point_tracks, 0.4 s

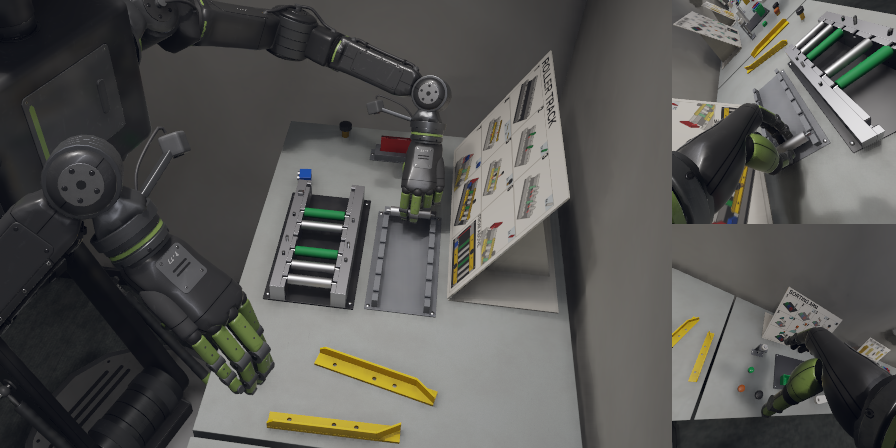R -125 123 759, -1 72 70, 88 33 -33, 96, tips 15 -12 123, 21 106 124, 4 106 125, -13 107 122, -28 104 102. L 142 -27 1404, -1 71 70, 15 -69 71, 13, tips 15 -32 124, 24 -61 125, 6 -61 125, -10 -40 62, -21 -40 56. Base. Camera 991, 1 -72 -70
0: (200.7, 263.0, 0.676)
1: (168.6, 320.7, 0.778)
2: (261.8, 363.9, 0.740)
3: (0.015, -0.012, 0.123)
4: (0.021, 0.106, 0.124)
5: (0.004, 0.106, 0.125)
6: (-0.013, 0.107, 0.122)
7: (-0.028, 0.104, 0.102)
10: (414.5, 160.7, 1.319)
11: (409.8, 203.2, 1.415)
12: (408.4, 215.0, 1.392)
13: (0.015, -0.032, 0.124)
14: (0.024, -0.061, 0.125)
15: (0.006, -0.061, 0.125)
16: (-0.010, -0.040, 0.062)
17: (-0.021, -0.040, 0.056)
base: (0.000, 0.000, 0.000)

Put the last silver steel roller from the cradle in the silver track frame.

0: (200.4, 262.6, 0.676)
1: (168.5, 320.4, 0.778)
2: (261.7, 363.5, 0.740)
10: (393.7, 146.7, 1.278)
11: (389.4, 195.3, 1.367)
12: (388.3, 202.2, 1.352)
13: (0.016, -0.044, 0.120)
14: (0.023, -0.054, 0.123)
15: (0.006, -0.054, 0.122)
16: (-0.010, -0.040, 0.059)
17: (-0.021, -0.040, 0.054)
